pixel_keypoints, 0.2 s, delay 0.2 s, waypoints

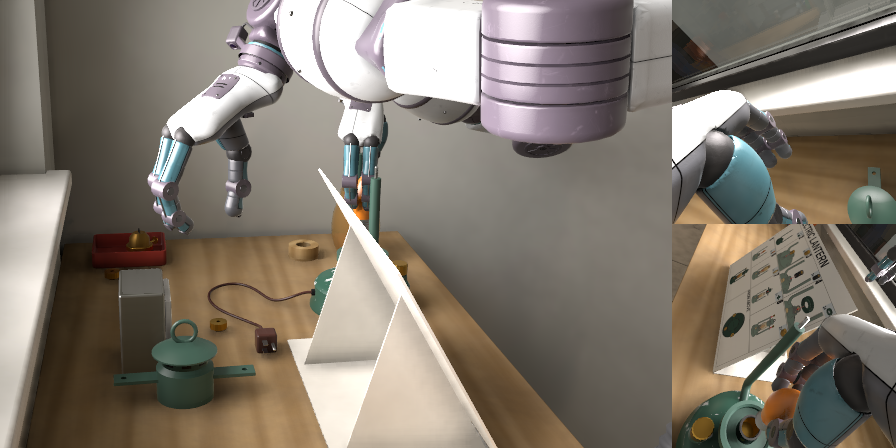R 43 -47 1495, -3 95 30, -21 29 -93, 28, tips 21 33 153, 34 82 154, 9 82 154. L -152 -18 1108, -3 95 31, 69 -20 70, 61, tips 21 -17 153, 33 -99 155, 9 -99 154. Base. Camera 598, 3 -95 -30

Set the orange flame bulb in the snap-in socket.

R530348501529454496525463505t503526492i498486496m499487495 L369327500398466501341487498t500500500i500500500m500500500 B500500500
